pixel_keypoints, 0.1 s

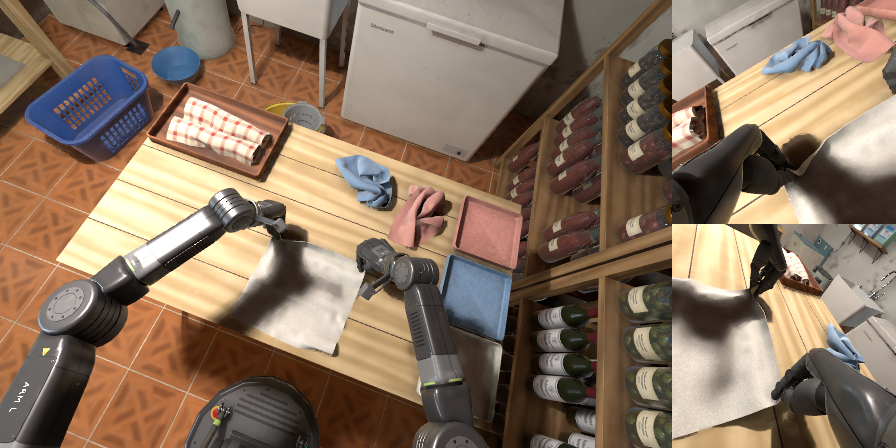R 72 113 855, -14 46 88, -48 -80 35, 0, tips 12 52 121, 23 41 122, 3 56 126, -12 48 120, -27 48 109. L -154 26 867, 3 64 77, -39 72 -58, 0, tips 14 -40 125, 19 -49 125, 5 -47 125, -13 -47 122, -27 -49 110. Base. Camera 858, 9 -38 -92

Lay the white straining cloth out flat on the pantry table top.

R538529518530564514524550517t505514493i497495497m501492496r500500500l500500500 L438463518443513515446505515t503474489i500513495m500507497r500499500l500500500 B500500500
